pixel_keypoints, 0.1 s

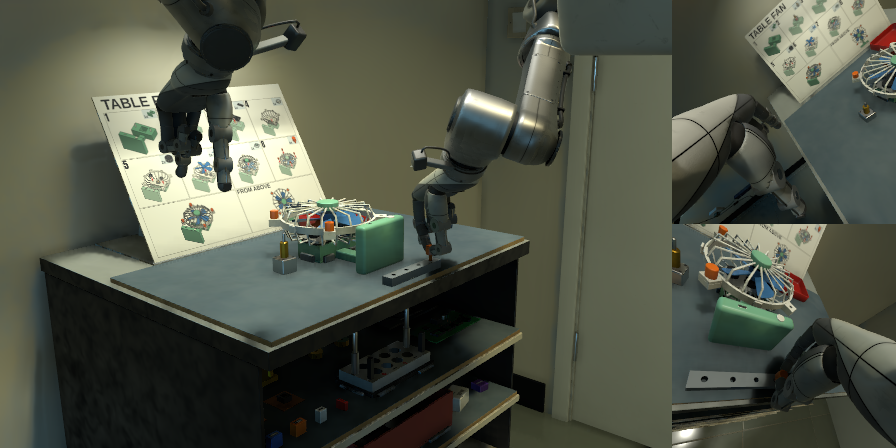R 147 42 1080, 2 97 25, -30 -23 93, 1, tips 18 38 122, 19 63 124, 7 48 68, -11 46 60. L -164 -62 877, 2 97 25, 64 18 -75, 73, tips 9 10 133, 17 -112 134, 7 -47 81, -11 -44 72. Camera 346, -2 -97 -25

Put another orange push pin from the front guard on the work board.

R595430501596547503593542499t500503499i501496499m500500501r500499500 L361276500387431502351418498t500500500i501500501m500500500r501500501
